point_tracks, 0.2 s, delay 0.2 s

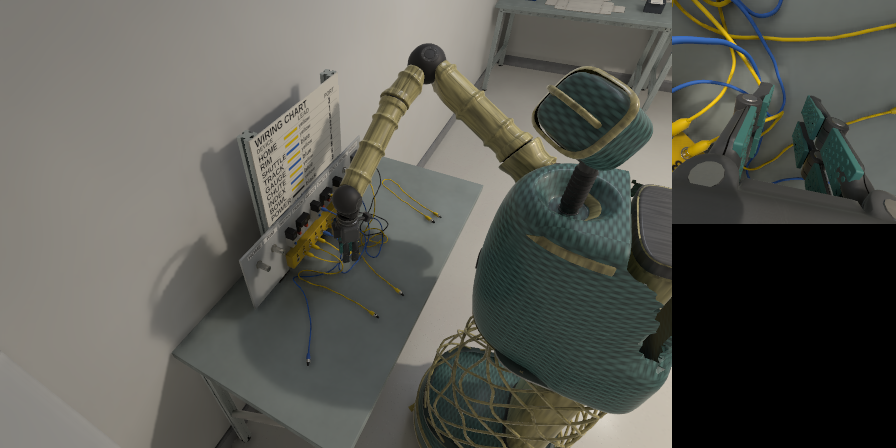R 42 94 1344, 4 72 70, 25 67 -70, 32. Base. Camera 1109, -5 -71 -70
0: (346.9, 225.5, 1.260)
1: (345.5, 245.7, 1.362)
2: (349.8, 257.1, 1.325)
base: (0.000, 0.000, 0.000)

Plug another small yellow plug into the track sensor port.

0: (360.5, 232.0, 1.246)
1: (354.2, 253.6, 1.343)
2: (367.4, 261.8, 1.315)
